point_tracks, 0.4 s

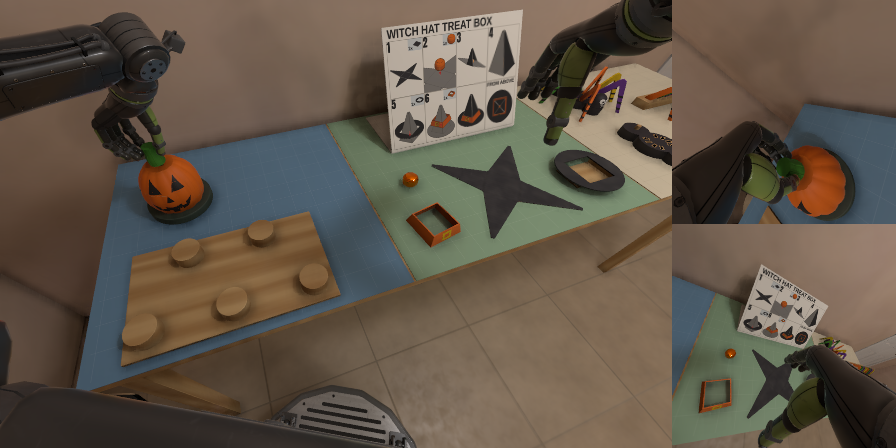R 288 -160 404, 0 62 79, 15 -78 61, 96, tips 15 -12 123, 21 106 124, 4 106 125, -13 107 122, -28 104 102. L -375 -151 571, 0 62 79, 97 18 -14, 22, tips 17 -26 125, 21 -63 126, 4 -63 125, -12 -56 122, -28 -57 109. Base. Camera 515, 0 -62 -79
0: (600.3, 7.5, 0.309)
1: (551.4, 134.3, 0.368)
2: (527.5, 90.2, 0.439)
3: (0.015, -0.012, 0.123)
4: (0.021, 0.106, 0.124)
5: (0.004, 0.106, 0.125)
6: (-0.013, 0.107, 0.122)
7: (-0.028, 0.104, 0.102)
10: (110.9, 88.1, 0.477)
11: (157.3, 148.9, 0.568)
12: (138.8, 145.9, 0.574)
13: (0.017, -0.026, 0.125)
14: (0.021, -0.063, 0.126)
15: (0.004, -0.063, 0.125)
16: (-0.012, -0.056, 0.122)
17: (-0.028, -0.057, 0.109)
base: (0.000, 0.000, 0.000)

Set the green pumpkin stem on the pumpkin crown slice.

0: (601.3, 7.2, 0.308)
1: (551.9, 134.5, 0.367)
2: (527.9, 90.1, 0.438)
10: (110.5, 88.1, 0.477)
11: (148.4, 151.2, 0.563)
12: (147.2, 143.8, 0.578)
13: (0.015, -0.033, 0.123)
14: (0.020, -0.055, 0.124)
15: (0.004, -0.061, 0.125)
